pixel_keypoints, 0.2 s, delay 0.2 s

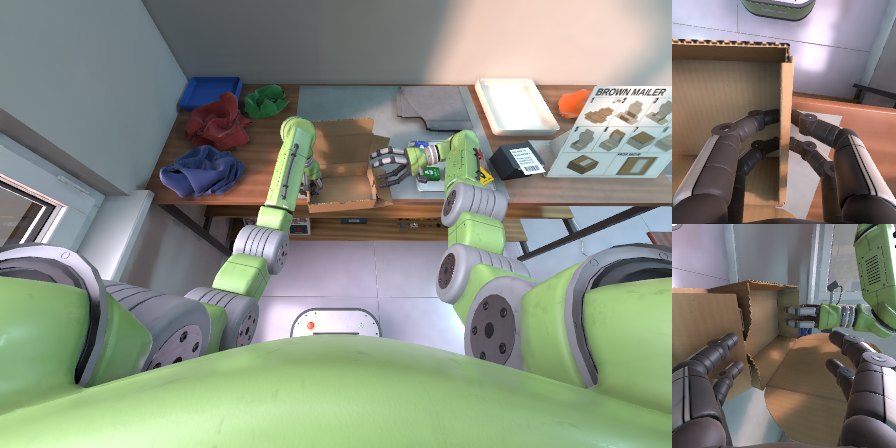R 142 -173 763, -93 24 28, -35 -38 -86, 101, tips 19 -59 146, 18 58 147, -18 58 146, -18 -58 147. L -96 -122 822, 0 43 90, -100 9 -4, 3, tips 18 10 144, 18 -9 143, -18 -9 143, -18 10 144. Base. Head 0 64. Camera 725, 0 -44 -90

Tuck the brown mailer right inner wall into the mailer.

R586397484553431493544405509t499500500i500499500m500500500r500500500 L469416506471450505474449505t500482490i500524487m500523488r500472484 B500500500
